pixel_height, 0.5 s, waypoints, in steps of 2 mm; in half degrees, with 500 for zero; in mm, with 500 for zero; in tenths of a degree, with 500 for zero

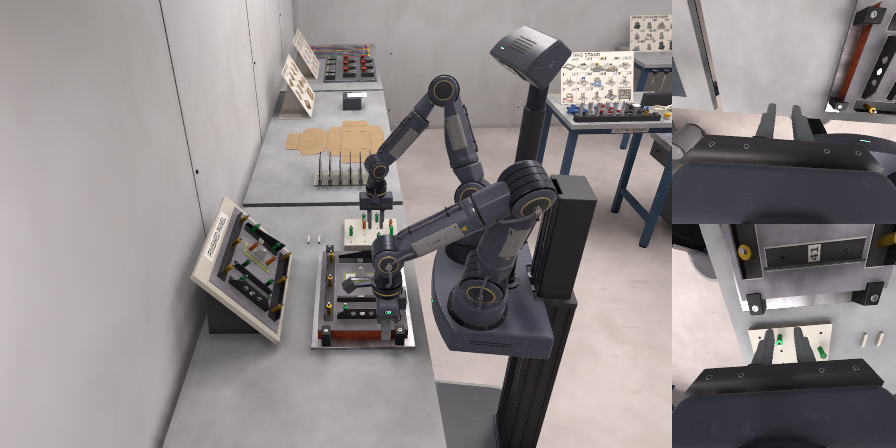R 110 986 1532, 0 100 -1, -100 0 2, 28. L 93 892 920, 0 100 0, 2 0 100, 22. Base. Camera 1966, -2 54 84, 100 3 0

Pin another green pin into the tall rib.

R378224472501500500500 L384329537500500500500 B500500500
